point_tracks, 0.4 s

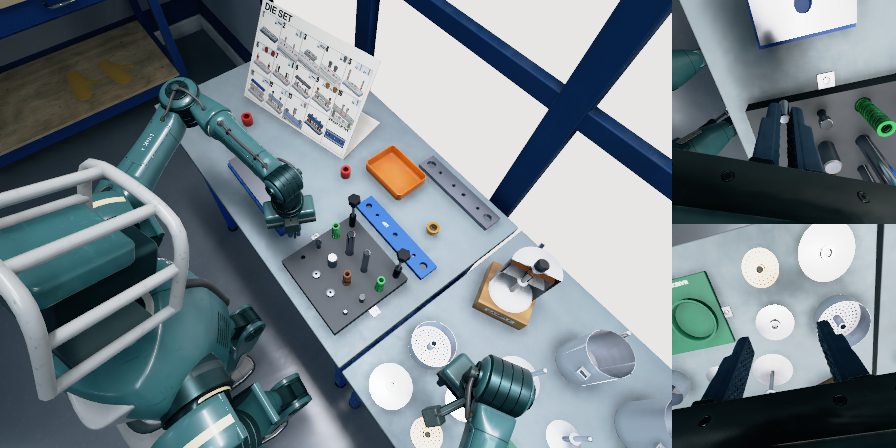R 214 306 691, 0 47 88, -60 -71 38, 62. L -104 18 970, 0 47 88, 98 -16 9, 9. Base. Camera 1808, 1 -48 -88
0: (479.1, 390.8, 0.586)
1: (473.8, 418.2, 0.676)
2: (440.6, 377.6, 0.707)
10: (287.7, 205.3, 0.864)
11: (298.5, 229.3, 0.971)
12: (287.0, 231.2, 0.968)
base: (0.000, 0.000, 0.000)

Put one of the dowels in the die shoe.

0: (479.0, 390.6, 0.585)
1: (473.7, 418.1, 0.676)
2: (440.5, 377.5, 0.707)
10: (267.9, 166.6, 0.906)
11: (278.3, 193.4, 1.013)
12: (270.9, 195.9, 1.009)
